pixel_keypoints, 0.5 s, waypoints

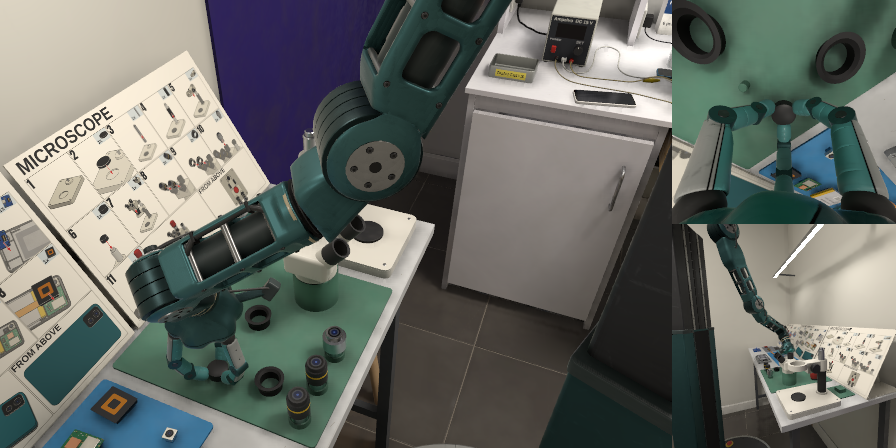R -168 201 807, 2 78 63, -14 62 -77, 24, tips 0 -21 152, 18 10 152, -17 10 151. Base. Camera 677, -1 -78 -63

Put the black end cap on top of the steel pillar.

R376563495391645489386669503t500515493i481488489m518489490 B500500500
